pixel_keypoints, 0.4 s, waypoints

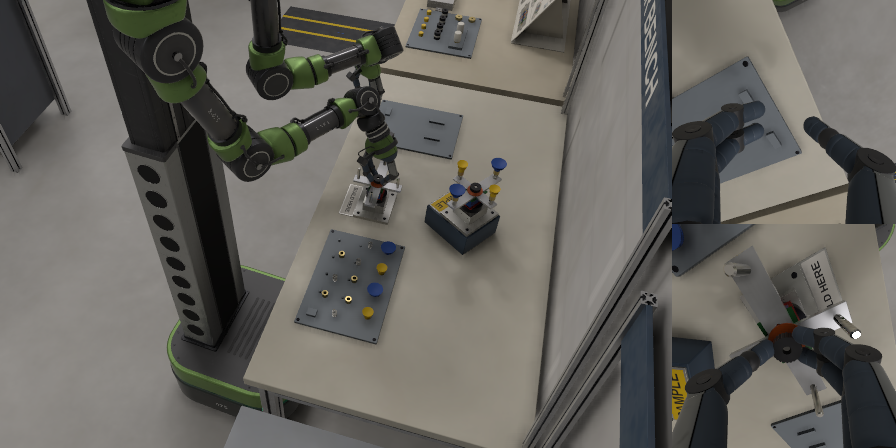R 116 -126 1753, -1 64 77, -78 -49 40, 18, tips 0 -17 145, 12 16 146, -12 19 147. L 91 -390 1976, -1 64 77, -66 -58 48, 36, tips 0 27 145, 12 -26 147, -12 -26 146. Base. Camera 1374, 1 -65 -76

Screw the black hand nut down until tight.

R543381500541434500541426500t500512495i500491497m500487496 L530260500523303499534314501t500500500i500500500m500500500 B500500500
